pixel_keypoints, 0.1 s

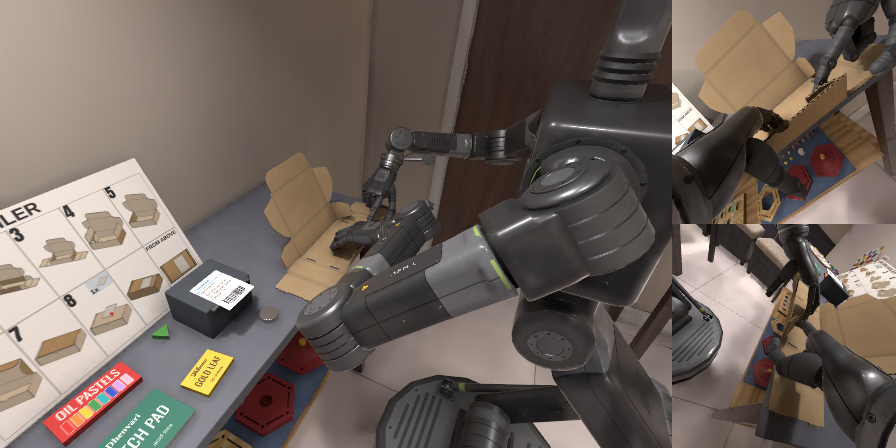R 128 -22 1052, -4 86 51, -55 40 -73, 4, tips 54 73 96, 28 144 96, 5 40 64, -10 37 59, -24 37 54. L 59 79 904, -17 73 66, 79 51 -35, 96, tips 15 12 123, 21 -106 124, 4 -106 125, -13 -107 121, -28 -105 102. Base. Camera 1364, 1 -84 -55

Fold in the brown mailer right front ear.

R547430500545484503540490497t501501499i489505492m500500500r500499500l500499500 L532495503541566501504529502t500500501i500499500m499505501r500500500l500500500 B500500500
